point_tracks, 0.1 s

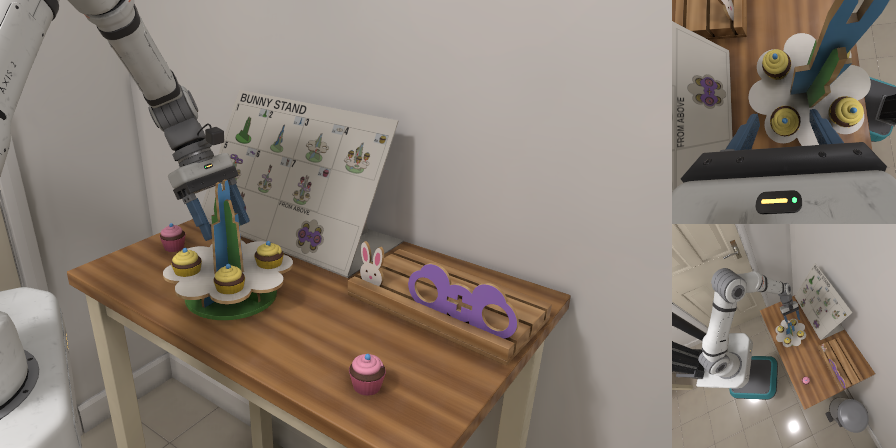R -197 2 1062, 40 91 8, -62 33 -71, 72. Base. Camera 553, 0 -91 -42
0: (197.0, 162.3, 1.052)
1: (243.7, 215.8, 1.095)
2: (204.7, 233.1, 1.029)
base: (0.000, 0.000, 0.000)

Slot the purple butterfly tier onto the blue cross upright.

0: (203.6, 142.5, 1.047)
1: (250.7, 196.9, 1.089)
2: (211.9, 213.1, 1.023)
base: (0.000, 0.000, 0.001)
